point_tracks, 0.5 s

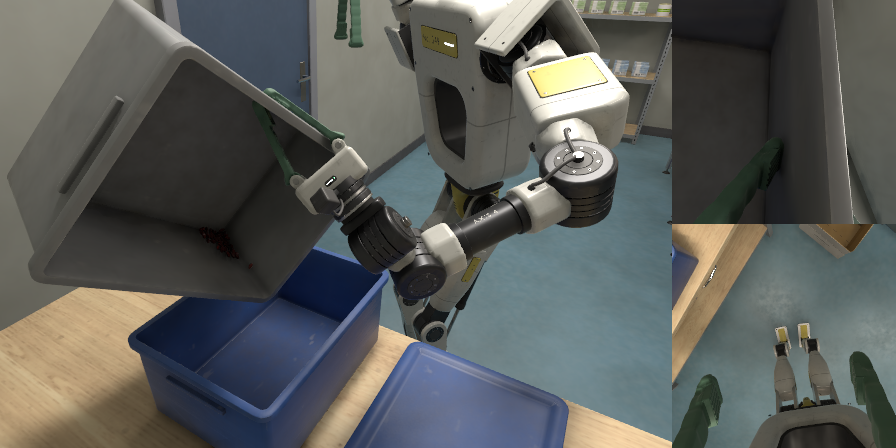R 29 -449 1072, -1 87 50, -24 -48 84, 124. L -95 -167 612, -64 -76 -6, 76 -63 -14, 3. Camera 680, 1 -87 -49
0: (348.2, -19.4, 1.013)
1: (355.5, 41.3, 1.011)
2: (339.6, 33.6, 1.133)
10: (322.2, 168.7, 0.619)
11: (272.2, 96.1, 0.611)
12: (260.0, 107.1, 0.614)

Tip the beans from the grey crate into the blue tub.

0: (348.4, -19.5, 1.013)
1: (355.7, 41.2, 1.012)
2: (339.8, 33.4, 1.134)
10: (336.2, 204.8, 0.604)
11: (301.1, 120.8, 0.580)
12: (288.0, 127.9, 0.584)
